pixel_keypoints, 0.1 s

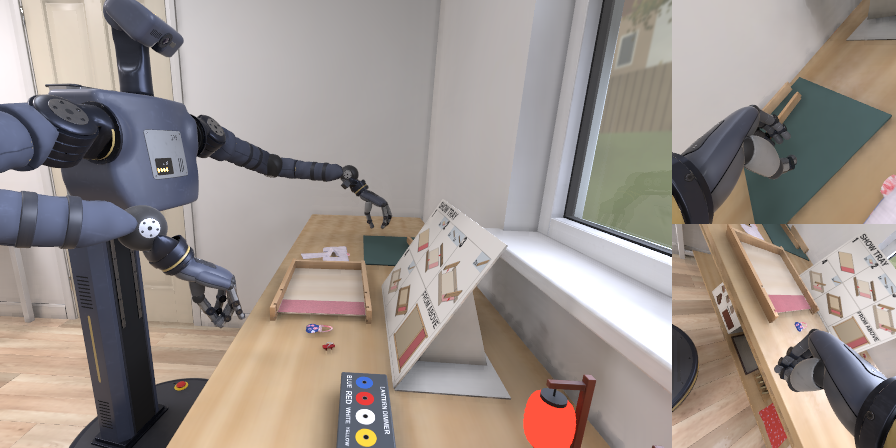R -237 180 655, -2 97 24, 83 -12 55, 0, tips 12 49 121, 21 49 125, 3 50 125, -12 51 122, -28 87 110. L 158 4 1286, 8 97 21, -93 0 36, 26, tips 15 -26 124, 21 -67 126, 4 -68 125, -13 -68 122, -28 -70 109. Base. Camera 408, 2 -97 -24

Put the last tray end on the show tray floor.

R374550500371640498384634503t507526484i498482492m502491495r500501500l500501500 L540452510535498510550498511t500500500i500499500m500500500r500500500l500500499 B500500500
